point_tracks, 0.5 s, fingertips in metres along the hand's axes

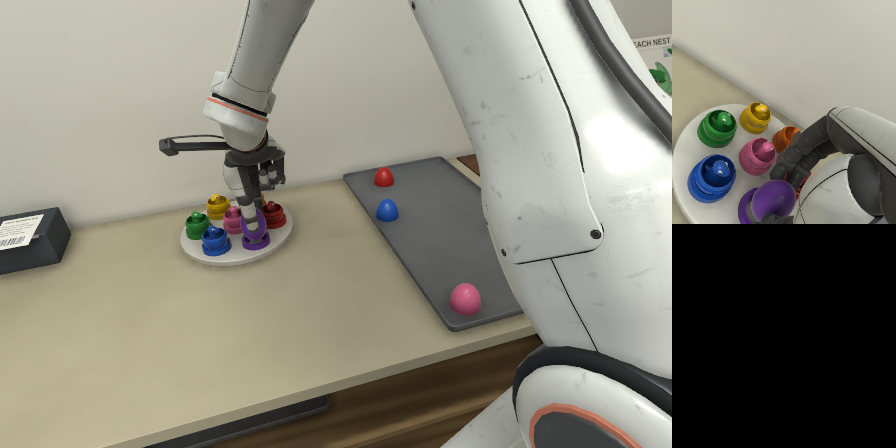R -165 -18 855, 5 84 55, -18 -53 83, 37, tips 21 36 176, 34 94 178, 9 94 178, -15 60 80, -31 59 73. Base. Camera 521, -6 -84 -55
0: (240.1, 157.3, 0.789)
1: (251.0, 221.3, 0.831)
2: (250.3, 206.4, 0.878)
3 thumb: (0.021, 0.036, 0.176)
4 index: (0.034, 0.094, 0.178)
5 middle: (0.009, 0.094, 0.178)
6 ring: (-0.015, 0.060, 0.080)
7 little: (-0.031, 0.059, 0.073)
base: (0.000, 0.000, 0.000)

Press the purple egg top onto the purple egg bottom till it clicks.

0: (240.0, 162.4, 0.794)
1: (250.8, 223.7, 0.842)
2: (250.2, 212.6, 0.877)
3 thumb: (0.022, 0.049, 0.174)
4 index: (0.033, 0.088, 0.177)
5 middle: (0.009, 0.088, 0.176)
7 little: (-0.030, 0.058, 0.073)
